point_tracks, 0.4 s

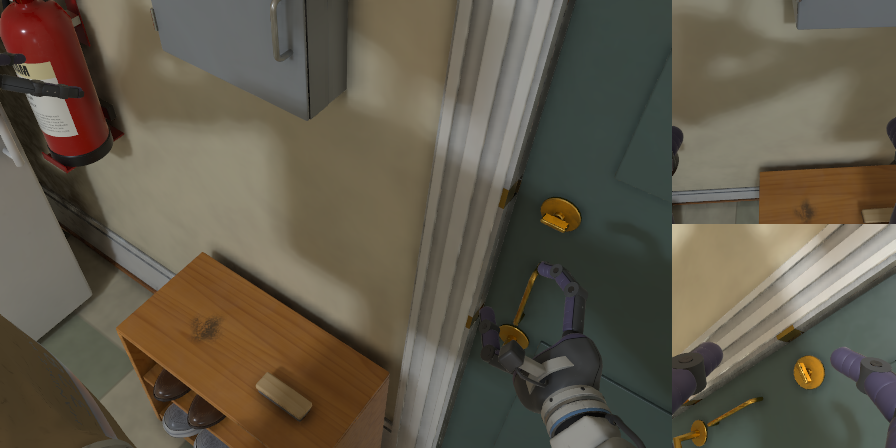R 208 78 730, -10 -62 78, 66 -63 -42, 69, tips 0 -48 146, 0 38 147. L -443 -226 981, 56 -17 81, 78 45 -44, 126, tips 0 75 146, 0 -74 147. Camera 1836, 0 -66 -75
0: (558.7, 378.6, 0.637)
1: (489.6, 314.9, 0.749)
2: (551.0, 269.0, 0.712)
3: (0.000, -0.048, 0.146)
4: (0.000, 0.038, 0.147)
10: (-38.2, 71.9, 0.884)
11: (71.8, 91.0, 0.949)
12: (15.9, 57.8, 1.014)
13: (0.000, 0.075, 0.146)
14: (0.000, -0.074, 0.147)

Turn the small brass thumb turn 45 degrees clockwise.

0: (537.2, 344.9, 0.711)
1: (508.8, 285.9, 0.823)
2: (543.5, 254.0, 0.783)
3: (0.000, -0.032, 0.146)
4: (0.000, 0.027, 0.147)
10: (-38.3, 72.0, 0.884)
11: (71.7, 91.0, 0.949)
12: (15.9, 57.8, 1.014)
